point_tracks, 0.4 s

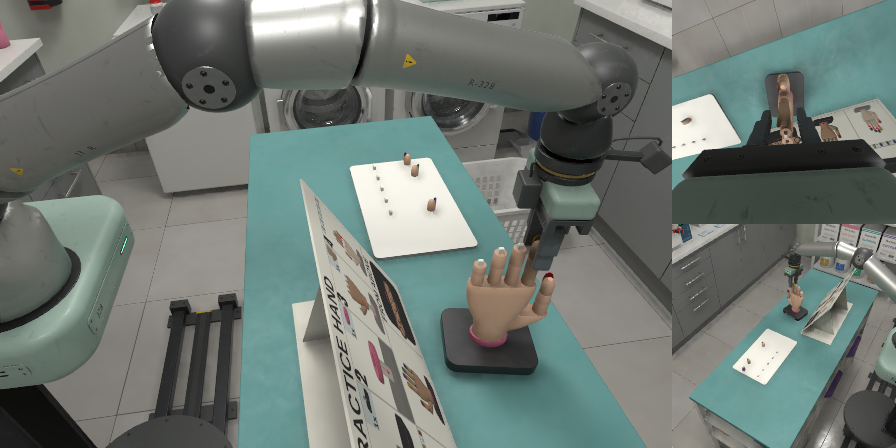R 263 32 588, 5 76 64, -8 64 -76, 36. Base. Camera 623, -5 -77 -64
0: (562.0, 170.6, 0.511)
1: (531.3, 233.7, 0.609)
2: (542.5, 263.1, 0.567)
base: (0.000, 0.000, 0.000)

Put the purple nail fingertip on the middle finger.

0: (564.5, 164.8, 0.506)
1: (533.1, 229.2, 0.604)
2: (544.5, 258.6, 0.562)
